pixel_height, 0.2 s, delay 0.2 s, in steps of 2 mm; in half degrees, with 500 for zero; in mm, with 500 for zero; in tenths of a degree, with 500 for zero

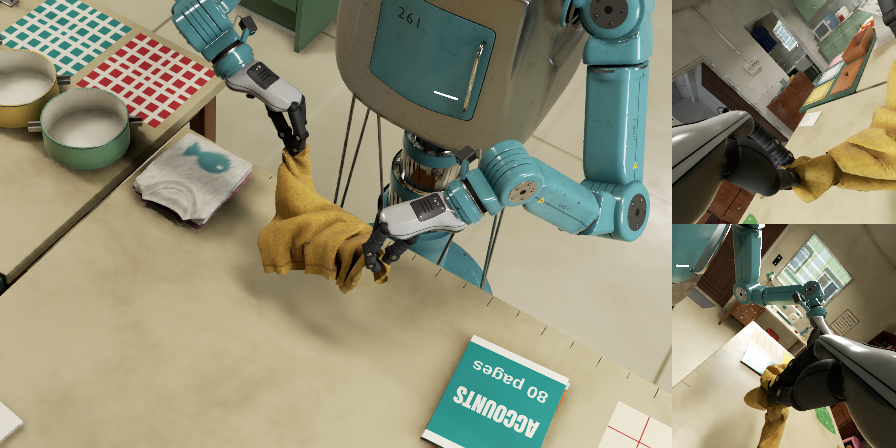R 39 1133 1094, 28 93 -22, 74 -36 -57, 0, tips 13 45 124, 21 47 124, 5 56 127. L 165 1133 876, -32 94 -13, 88 35 33, 0, tips 14 -37 125, 22 -49 125, 8 -50 125. Base. Camera 2166, 7 77 64, 100 -9 0

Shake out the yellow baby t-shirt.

R266125540490510489500t506531484i498485491m500485493 L398234540495493514500t505466483i496522488m496512494
